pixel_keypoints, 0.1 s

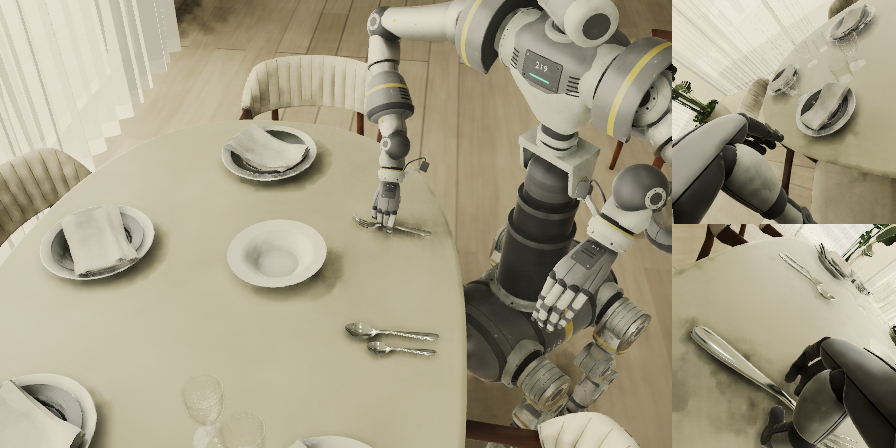R 137 6 1727, 0 76 65, -21 64 -74, 16, tips 14 19 91, 14 60 91, 5 37 62, -8 34 56, -18 33 50. L 337 118 1035, 0 76 65, 80 -39 45, 81, tips 13 10 103, 18 -89 104, 3 -90 105, -11 -90 102, -24 -88 86. Camera 1885, -1 -76 -65

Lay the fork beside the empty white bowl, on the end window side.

R556448502555499501552510504t500500500i500500500m500500500l500500500
